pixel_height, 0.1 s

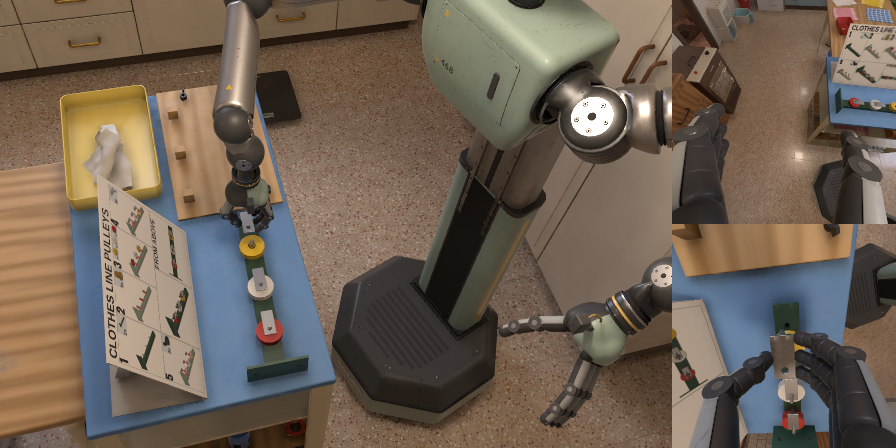R -112 1322 890, -2 100 -3, 97 2 24, 22, tips 0 -21 145, 23 19 146, 0 19 146, -23 19 147. L 357 964 397, -68 68 -28, -32 7 94, 126, tips 0 76 145, 23 -74 147, 0 -74 147, -23 -74 147. Base. Camera 1431, 6 83 56, 100 -7 0

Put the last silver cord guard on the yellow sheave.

R249227094504500495486t500506498i500497499m500497499r500497499 L531371467 B500500500
